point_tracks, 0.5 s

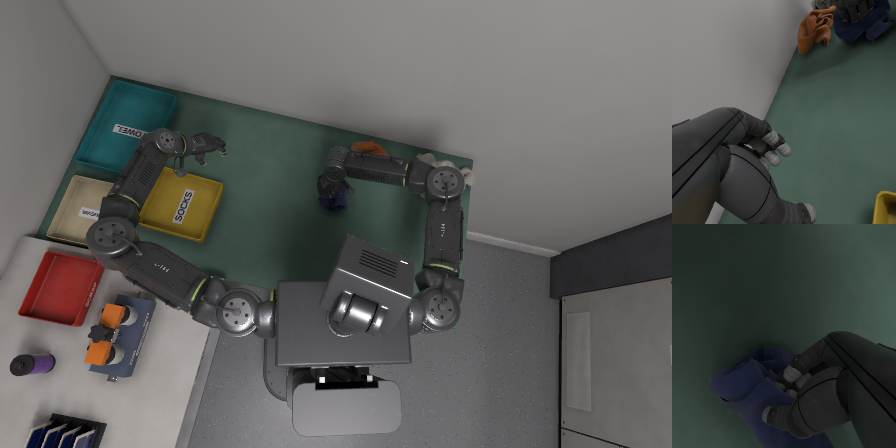R 2 -102 1249, 42 14 90, -87 35 36, 8, tips 13 28 105, 17 50 106, 4 49 105, -10 46 102, -24 44 92. L -372 -201 1162, -4 26 97, -83 53 -17, 45, tips 13 -10 104, 18 -68 105, 3 -68 105, -10 -68 102, -23 -70 92. Base. Camera 1213, 11 -30 -95
0: (318.5, 183.5, 1.141)
1: (339.2, 190.2, 1.244)
2: (331.7, 193.5, 1.254)
3: (0.013, 0.028, 0.105)
4: (0.017, 0.050, 0.106)
5: (0.004, 0.049, 0.105)
6: (-0.010, 0.046, 0.102)
7: (-0.024, 0.044, 0.092)
10: (200.4, 138.4, 1.046)
11: (202.8, 162.3, 1.156)
12: (221.9, 151.6, 1.167)
13: (0.013, -0.010, 0.104)
14: (0.018, -0.068, 0.105)
15: (0.003, -0.068, 0.105)
16: (-0.010, -0.068, 0.102)
17: (-0.023, -0.070, 0.092)
base: (0.000, 0.000, 0.000)

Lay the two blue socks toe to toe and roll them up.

0: (296.3, 192.5, 1.166)
1: (324.0, 194.6, 1.254)
2: (319.6, 197.2, 1.265)
3: (0.015, 0.045, 0.099)
4: (0.017, 0.040, 0.102)
5: (0.004, 0.044, 0.103)
6: (-0.010, 0.044, 0.101)
7: (-0.024, 0.043, 0.092)
14: (0.017, -0.069, 0.105)
